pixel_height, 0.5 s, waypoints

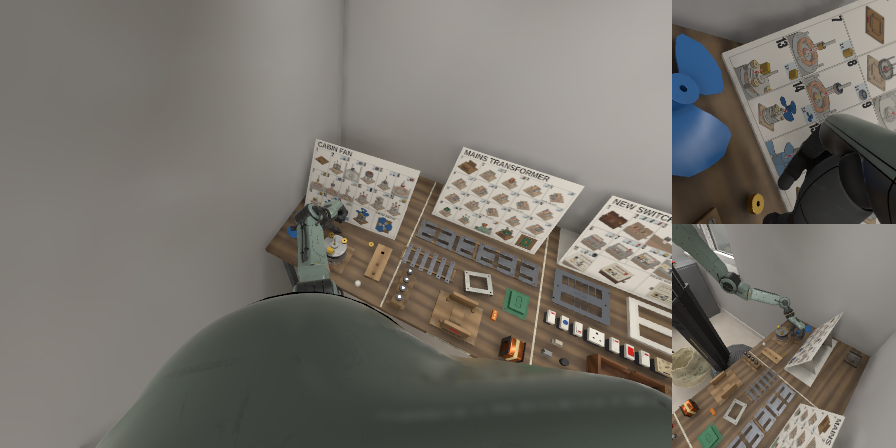R 13 949 603, 43 90 -7, 14 1 99, 16, tips 19 32 149, 21 81 150, 8 53 90, -13 49 80. Base. Head -17 57. Camera 1001, 0 84 54, 100 0 0

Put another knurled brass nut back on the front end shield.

R339229018501500500499t500500500i500499500m500500500r500500500 B500500500
